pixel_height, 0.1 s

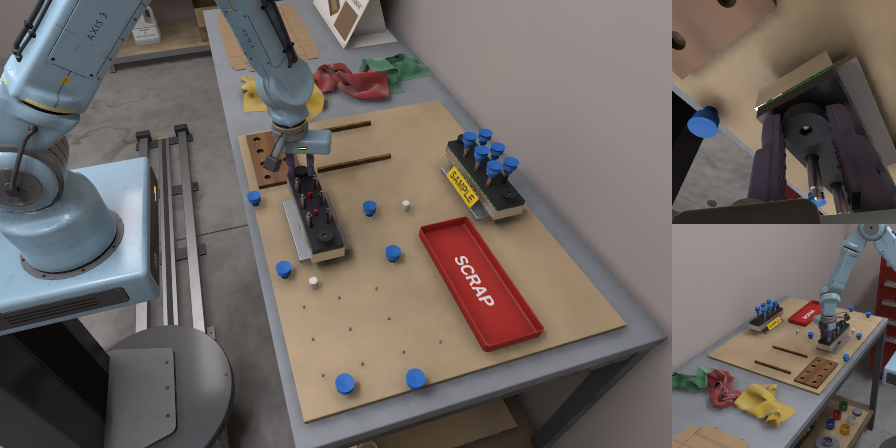R -96 590 713, 0 100 0, 100 0 -8, 27. Base. Camera 683, -1 73 69, 100 2 0

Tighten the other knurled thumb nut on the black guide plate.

R293168093500504500493 B500500500
